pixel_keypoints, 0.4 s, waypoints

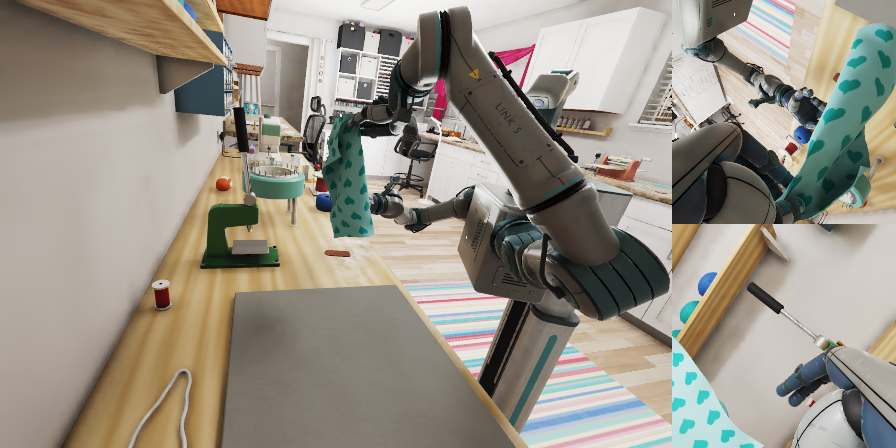R 39 -58 774, -18 24 -95, -96 -26 12, 60, tips 15 10 122, 24 86 123, 6 85 123, -8 31 78, -18 32 71. L 36 -190 575, -80 -4 60, -56 -27 -78, 0, tips 18 -43 123, 24 -60 122, 6 -54 124, -8 -29 64, -17 -31 56. Camera 431, 11 -92 -37

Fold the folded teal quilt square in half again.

R523452501529472502497456509t500500500i500500500m500500500r500500500l500500500 L576334557510348503515356516t499480490i499507498m499514493r500500499l501500501
